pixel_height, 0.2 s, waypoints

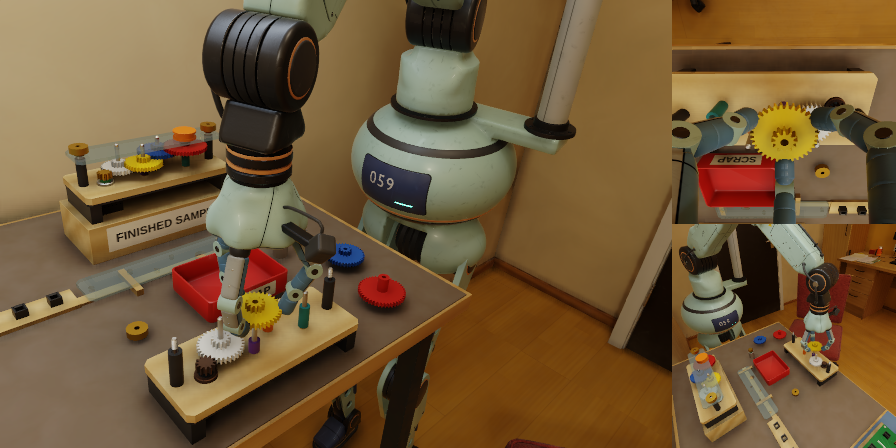R -52 346 447, 0 100 1, -97 0 -24, 48, tips 0 -32 146, 28 16 146, -26 16 146. Base. Camera 452, 5 48 88, 100 -10 0

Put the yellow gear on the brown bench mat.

R241283128500500500485t500513496i484490494m516490494 B500500500
